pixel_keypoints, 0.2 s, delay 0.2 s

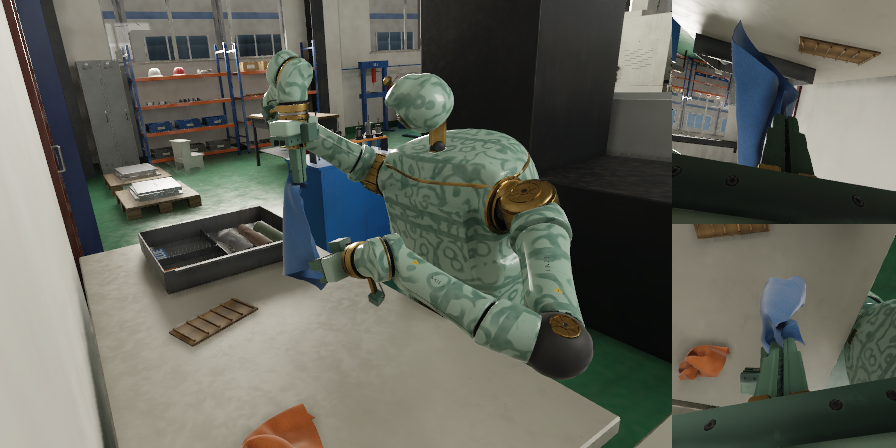R -78 -101 947, 7 94 33, 52 -31 80, 2. L -40 86 934, -62 13 78, -73 27 -63, 2. Base. Camera 570, -7 -94 -32

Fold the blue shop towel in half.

R457347511461433513465430508 L517536477483556487489553482 B500500500
